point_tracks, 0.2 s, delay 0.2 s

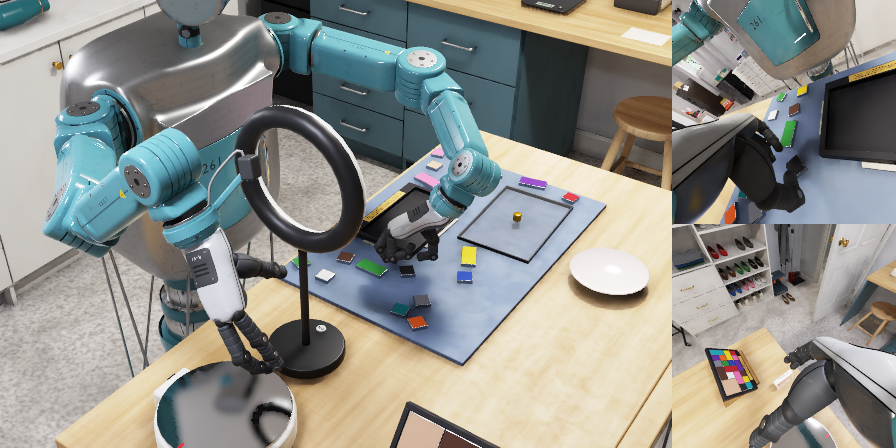R -72 108 1045, 57 43 70, -5 87 -49, 96, tips 15 -12 123, 21 106 124, 4 106 125. L 130 72 1616, 1 82 57, 99 -7 9, 20, tips 17 -22 106, 17 -71 108, 6 -44 74. Base. Camera 1010, -1 -82 -57
0: (205.2, 276.1, 0.960)
1: (277.8, 271.1, 1.073)
2: (270.1, 362.1, 1.016)
3: (0.015, -0.012, 0.123)
4: (0.021, 0.106, 0.124)
5: (0.004, 0.106, 0.125)
10: (408.9, 207.8, 1.548)
11: (417.3, 261.8, 1.618)
12: (395.4, 263.5, 1.615)
13: (0.017, -0.022, 0.106)
14: (0.017, -0.071, 0.108)
15: (0.006, -0.044, 0.074)
base: (0.000, 0.000, 0.000)

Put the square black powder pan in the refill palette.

0: (205.2, 276.2, 0.960)
1: (277.9, 271.1, 1.073)
2: (270.1, 362.2, 1.016)
10: (408.5, 214.9, 1.557)
11: (416.9, 268.3, 1.628)
12: (395.0, 270.0, 1.624)
13: (0.016, -0.023, 0.106)
14: (0.016, -0.071, 0.107)
